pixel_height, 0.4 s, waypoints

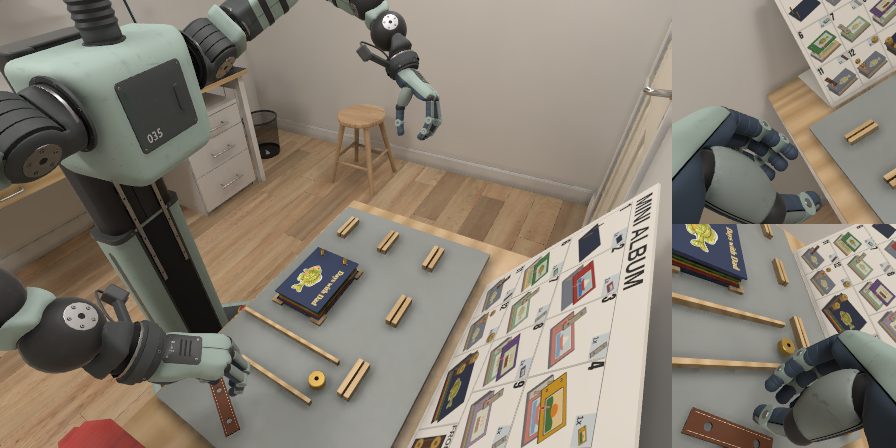R -187 462 262, 3 100 9, 98 -4 18, 12, tips 13 27 105, 18 51 105, 3 52 105, -11 52 102. L 121 341 684, -23 91 -35, -83 0 56, 30, tips 13 -18 104, 18 -61 105, 3 -61 105, -11 -61 102. Base. Camera 534, -5 63 77, 100 8 0

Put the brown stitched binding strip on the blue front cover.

R215394058489464502499t499500500i500499500m500499500r500500500 L411131193500500500501t500500500i500500500m500500500r500500500 B500500500
